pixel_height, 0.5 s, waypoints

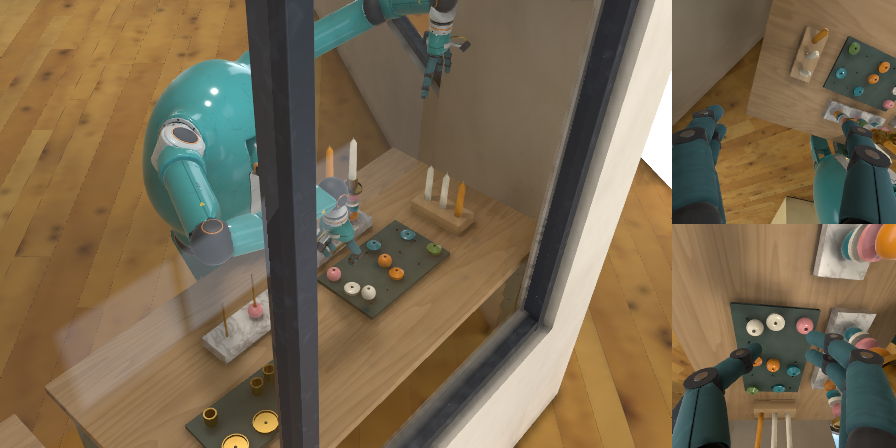R 21 1268 1304, 9 98 16, -82 -2 57, 49, tips 0 -33 146, 12 33 147, -12 32 146. L 277 1037 1753, 0 100 0, -44 0 -90, 126, tips 0 75 145, 12 -74 147, -12 -74 147. Base. Camera 1432, 1 67 75, 100 -1 0

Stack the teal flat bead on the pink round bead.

R388226131495528502501t500499500i500500500m500500500 L434079394500500500500 B500500500
